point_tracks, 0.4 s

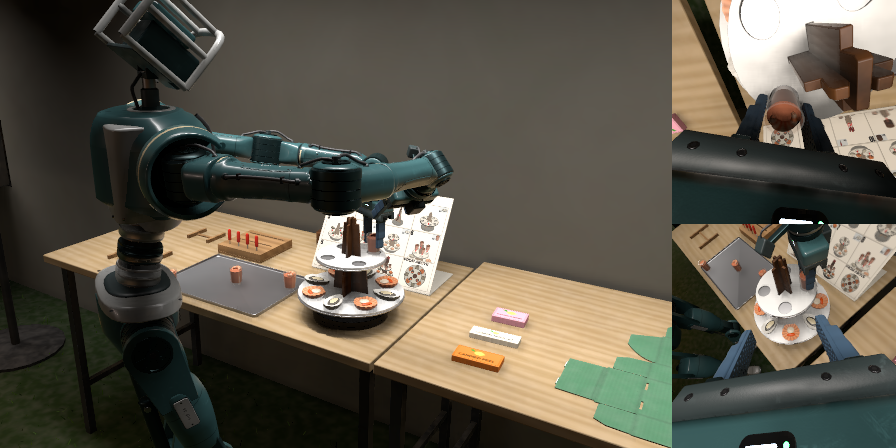R 131 -31 1442, -33 39 86, 90 -13 41, 75. L 103 46 1688, 0 95 32, -56 -26 79, 41. Base. Camera 1543, 0 -95 -32
0: (414.3, 187.0, 1.339)
1: (373.5, 212.2, 1.423)
2: (408.8, 207.1, 1.462)
10: (373.6, 197.6, 1.650)
11: (366.0, 236.8, 1.712)
12: (379.7, 243.2, 1.664)
base: (0.000, 0.000, 0.000)

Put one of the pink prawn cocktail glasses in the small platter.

0: (414.3, 187.0, 1.339)
1: (373.5, 212.2, 1.423)
2: (408.7, 207.1, 1.462)
10: (373.6, 198.8, 1.651)
11: (366.3, 238.0, 1.712)
12: (379.4, 244.2, 1.666)
base: (0.000, 0.000, -0.001)
